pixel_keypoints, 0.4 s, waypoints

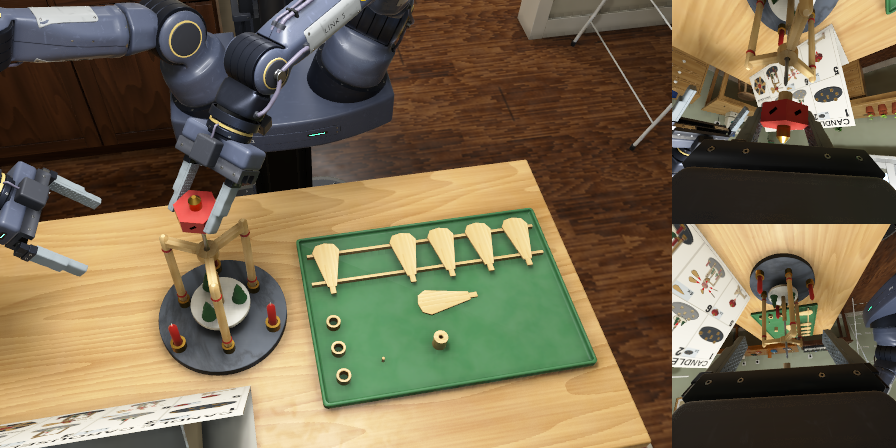R -364 14 1015, 71 40 58, -4 -80 60, 110. L -196 -14 976, -42 88 22, 82 47 -34, 56. Base. Camera 1082, 1 -60 -80

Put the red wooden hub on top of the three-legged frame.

R168460500 L393369504376501506343470502 B500500500
